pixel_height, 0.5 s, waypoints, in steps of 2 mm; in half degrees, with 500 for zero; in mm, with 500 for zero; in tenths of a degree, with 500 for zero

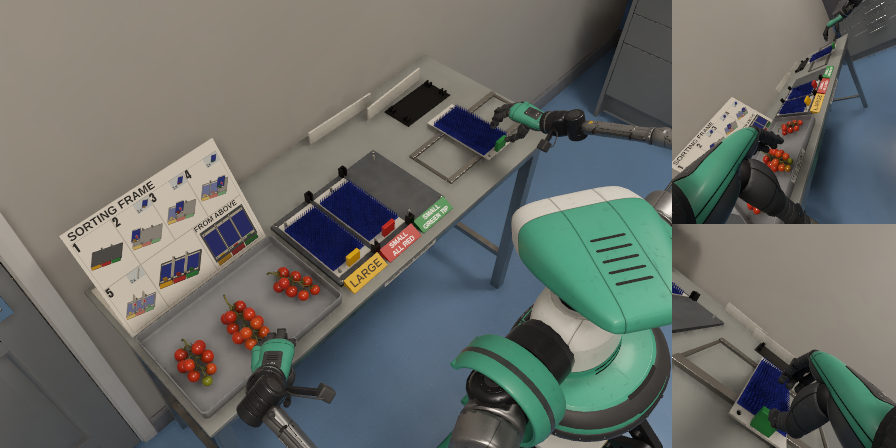R 402 1239 1318, -37 87 33, -65 -49 58, 37, tips 15 21 125, 21 73 125, 4 72 125, -13 73 122, -27 75 109. L -147 1123 551, 0 98 17, -2 17 -98, 96, tips 15 12 123, 21 -106 124, 4 -106 125, -13 -107 122, -28 -104 102. Base. Camera 2189, -4 78 63, 100 5 0

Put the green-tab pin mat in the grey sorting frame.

R499144449500500501501t500500500m500500500r500500500l500500500 L287370533 B500500500
